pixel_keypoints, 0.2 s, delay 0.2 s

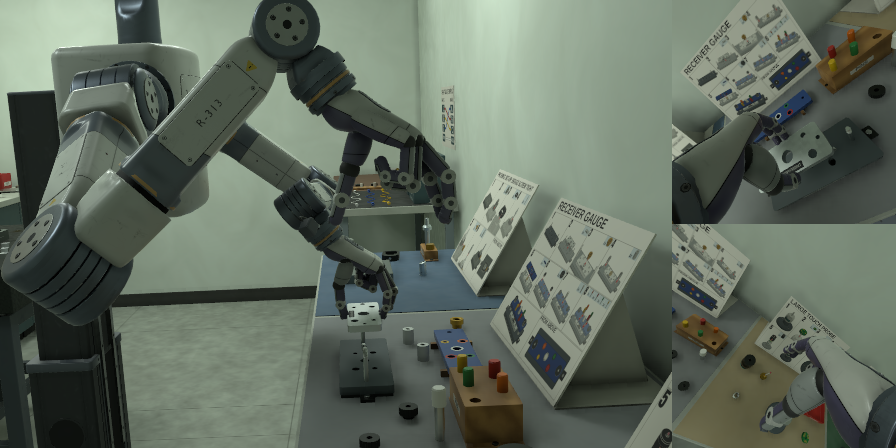R 59 -13 792, 5 99 16, 100 -4 -3, 96, tips 15 -12 123, 23 106 124, 6 106 125, -10 40 66, -21 39 59. L 50 155 1281, 5 99 16, -100 4 2, 52, tips 15 -12 125, 24 -80 125, 6 -80 125, -10 -43 56, -22 -42 51. Base. Camera 475, -5 -99 -16

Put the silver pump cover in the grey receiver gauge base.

R547317501499485501604477501t500500500i499500500m500500500r500500500l501500501 L525574502512673502544671502t502470494i499515498m500515496r500501500l500500500 B500500500
